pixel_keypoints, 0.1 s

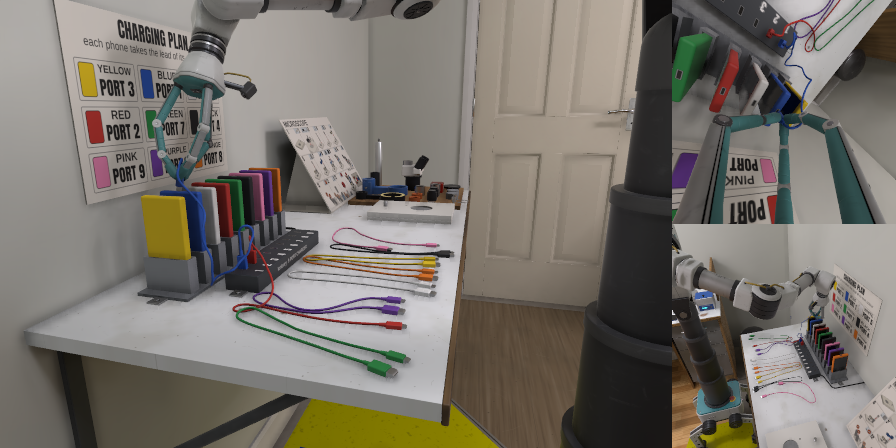R -257 -84 718, -17 97 -15, -23 -18 -96, 0, tips 0 -11 197, 3 2 199, -3 2 199. Base. Camera 286, -2 -97 -25

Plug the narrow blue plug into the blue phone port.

R359318500359431547327406449t500535483i453472466m547473466
